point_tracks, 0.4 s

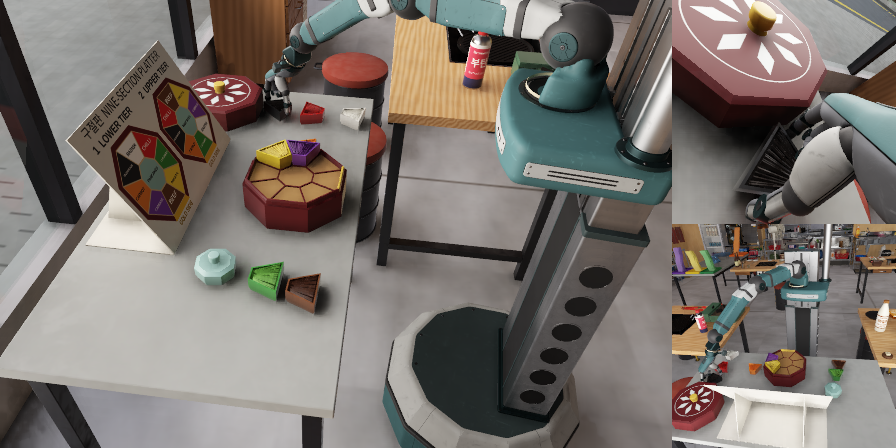R -167 -340 1522, -2 85 53, -64 -42 65, 54, tips 15 0 124, 15 94 125, 6 44 74. Base. Camera 793, 3 -75 -67
0: (275.1, 62.4, 1.459)
1: (284.4, 108.1, 1.498)
2: (269.8, 101.1, 1.546)
3: (0.015, 0.000, 0.124)
4: (0.015, 0.094, 0.125)
5: (0.006, 0.044, 0.074)
base: (0.000, 0.000, 0.000)

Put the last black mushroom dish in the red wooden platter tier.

0: (275.3, 62.5, 1.459)
1: (283.2, 107.6, 1.503)
2: (271.0, 101.7, 1.542)
3: (0.015, 0.009, 0.124)
4: (0.015, 0.085, 0.125)
